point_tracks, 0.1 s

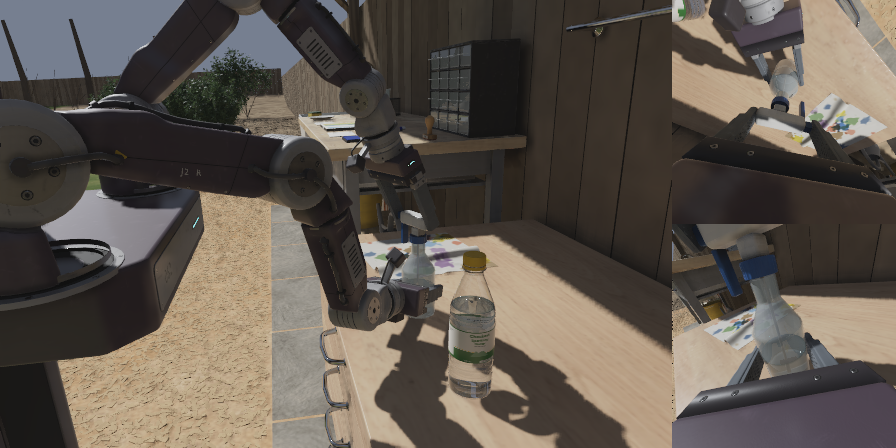R 170 128 940, 54 -1 84, 84 12 -53, 64. L 150 -14 897, 40 79 47, -52 -22 82, 89. Camera 452, -5 -96 -29
0: (393.5, 294.6, 0.839)
1: (400.1, 282.5, 0.962)
2: (439.0, 290.6, 0.918)
10: (391.4, 163.2, 0.841)
11: (395.2, 210.1, 0.942)
12: (432.5, 222.1, 0.852)

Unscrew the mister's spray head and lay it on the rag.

0: (393.6, 294.6, 0.839)
1: (402.3, 283.0, 0.960)
2: (436.7, 290.1, 0.921)
10: (391.7, 163.1, 0.840)
11: (397.0, 210.6, 0.937)
12: (431.0, 221.4, 0.856)
